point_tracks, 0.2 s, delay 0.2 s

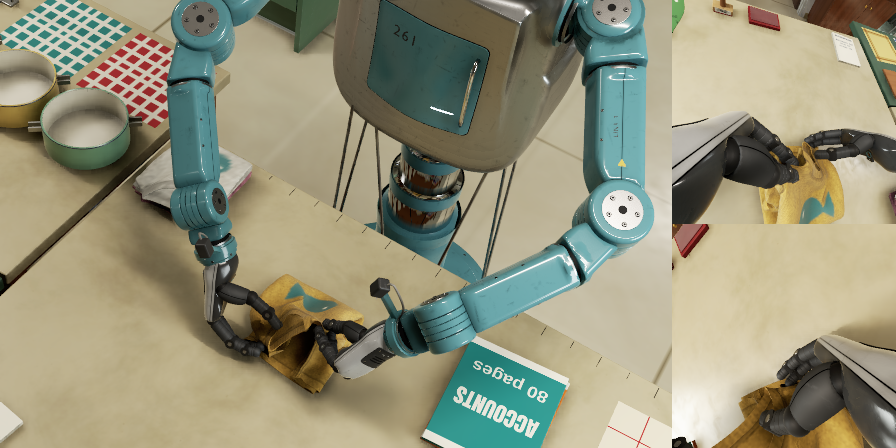R -111 170 1582, 79 61 0, -54 70 47, 44, tips 15 18 124, 21 76 126, 4 76 125. L -13 156 1520, -49 -31 81, 47 -88 -5, 0, tips 14 -41 125, 22 -54 126, 2 -49 125. Base. Camera 2166, 9 -63 -77
0: (200.6, 286.2, 1.582)
1: (273.3, 320.6, 1.567)
2: (252.2, 347.6, 1.597)
3: (0.015, 0.018, 0.124)
4: (0.021, 0.076, 0.126)
5: (0.004, 0.076, 0.125)
10: (368.5, 363.4, 1.422)
11: (329.3, 322.9, 1.519)
12: (322.8, 334.8, 1.520)
13: (0.014, -0.041, 0.125)
14: (0.022, -0.054, 0.126)
15: (0.002, -0.049, 0.125)
base: (0.000, 0.000, 0.000)

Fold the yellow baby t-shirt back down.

0: (201.4, 285.8, 1.580)
1: (273.9, 320.8, 1.565)
2: (252.9, 347.3, 1.596)
4: (0.021, 0.077, 0.125)
5: (0.004, 0.077, 0.125)
10: (368.4, 363.3, 1.422)
11: (329.2, 322.8, 1.519)
12: (322.8, 334.7, 1.520)
13: (0.019, -0.077, 0.108)
14: (0.019, -0.030, 0.115)
15: (0.005, -0.039, 0.119)
